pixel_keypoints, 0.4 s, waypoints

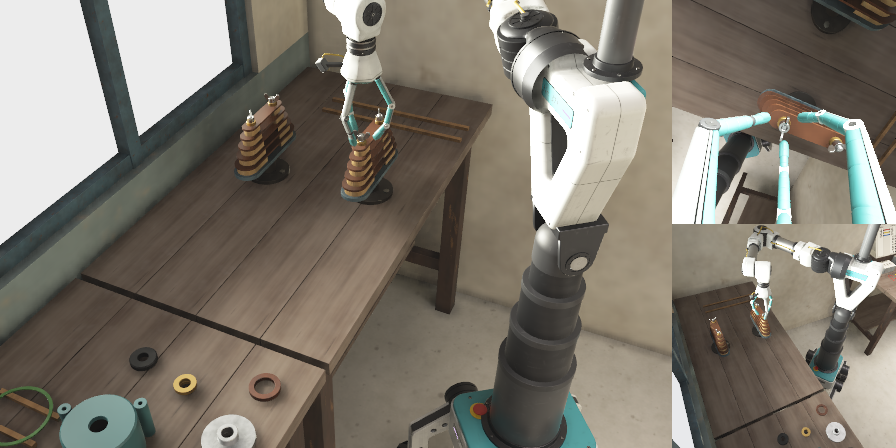R 57 -198 1613, 2 78 63, 55 -54 64, 48, tips 0 -30 199, 26 15 199, -27 15 199. Base. Camera 1051, -3 -78 -63

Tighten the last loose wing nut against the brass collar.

R524290498515374497533351500t500500500i500500500m500500500 B500500500
